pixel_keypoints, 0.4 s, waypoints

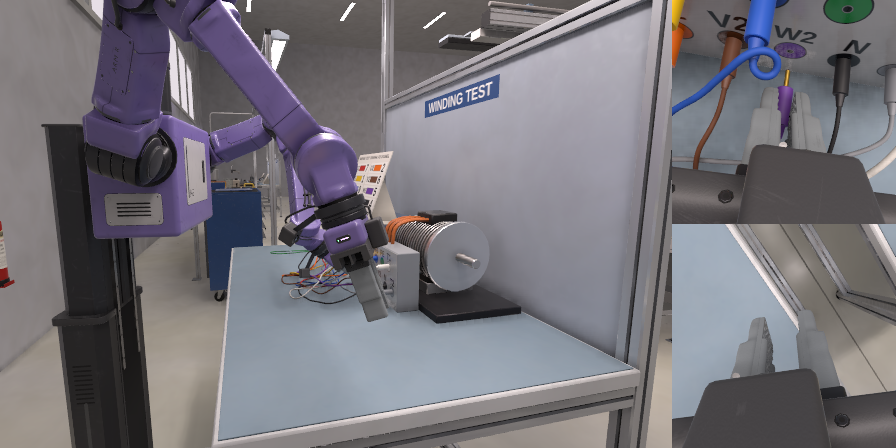R 55 112 513, 35 94 7, -18 14 -97, 22. L 64 148 1020, 70 66 27, 25 13 -96, 11. Base. Camera 351, -1 -99 -14

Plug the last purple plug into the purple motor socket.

R509498500 L499536504530580509528577499
